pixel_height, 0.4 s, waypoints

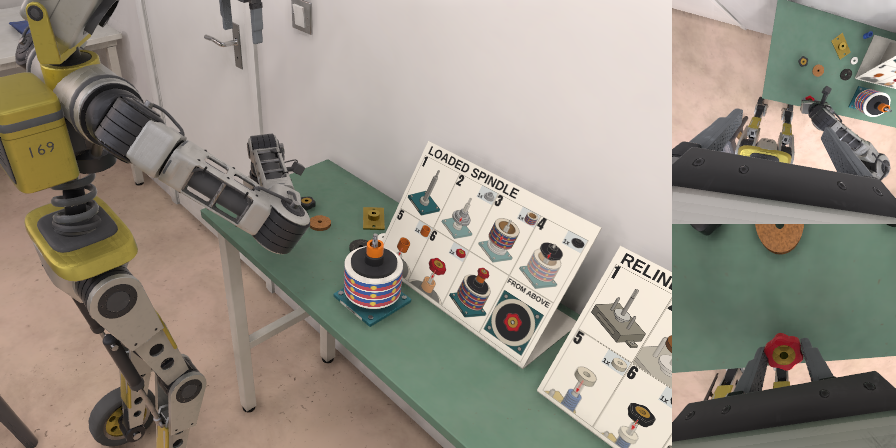R -154 838 1158, 0 100 1, 73 1 -68, 47. L -201 422 1306, 0 100 0, 63 0 -78, 110. Base. Camera 893, 0 58 81, 100 0 0

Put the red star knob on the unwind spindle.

R301210147499512500490 L241029471
